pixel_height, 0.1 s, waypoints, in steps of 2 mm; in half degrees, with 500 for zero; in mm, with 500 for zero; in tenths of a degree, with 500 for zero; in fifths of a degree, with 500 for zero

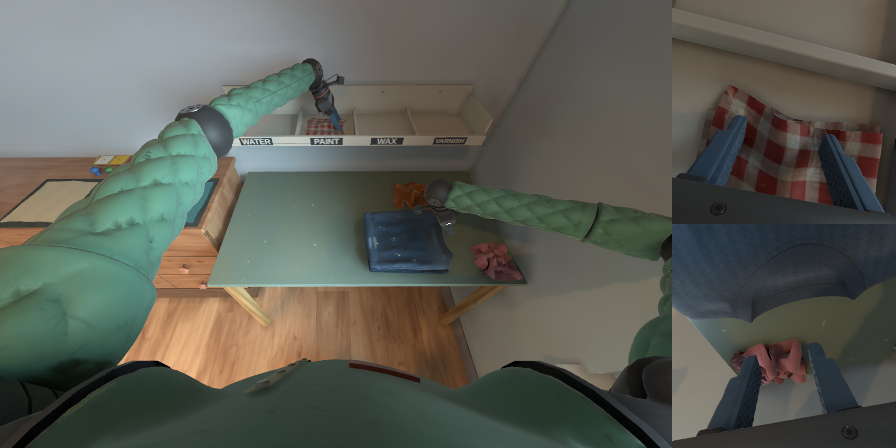R 427 694 517, 47 88 0, 0 0 100, 41. L 5 496 929, 47 88 0, 0 0 -100, 63. Base. Head 0 52. Camera 1620, 0 79 61, 100 0 0

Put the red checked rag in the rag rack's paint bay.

R446226463500500500500 L336119567500499500500 B500500500
